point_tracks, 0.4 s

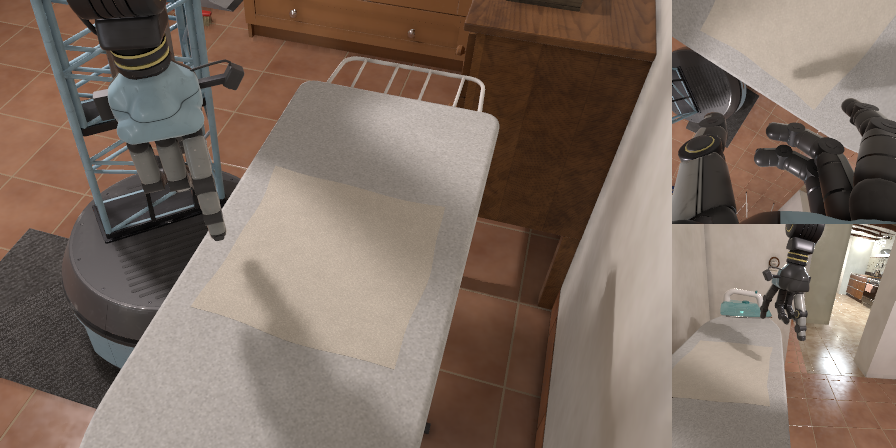R -192 -51 839, 8 69 72, 23 69 -69, 58, tips 0 -93 176, 30 84 178, 0 -12 158, -30 -25 145. Camera 1596, 0 -69 -72
0: (158.2, 105.4, 0.753)
1: (181.9, 163.6, 0.866)
2: (186.4, 203.0, 0.813)
3: (0.000, -0.093, 0.176)
4: (0.030, 0.084, 0.178)
5: (0.000, -0.012, 0.158)
6: (-0.030, -0.025, 0.145)

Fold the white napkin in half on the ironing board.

0: (186.6, 104.1, 0.798)
1: (219.6, 160.6, 0.908)
2: (197.5, 198.5, 0.856)
3: (0.000, -0.092, 0.176)
4: (0.030, 0.085, 0.178)
6: (-0.030, -0.027, 0.137)
